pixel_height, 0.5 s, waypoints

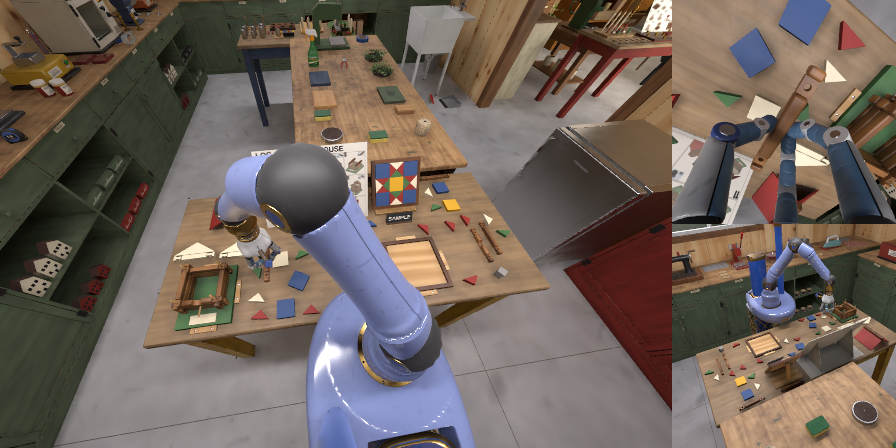R -224 643 316, 2 100 0, -99 2 -14, 9, tips 0 -17 146, 6 9 142, -5 9 142. Base. Head -8 55. Camera 769, 0 82 57, 100 0 0

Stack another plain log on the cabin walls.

R202273143500501500491t500521489i486487489m514486488 E500500
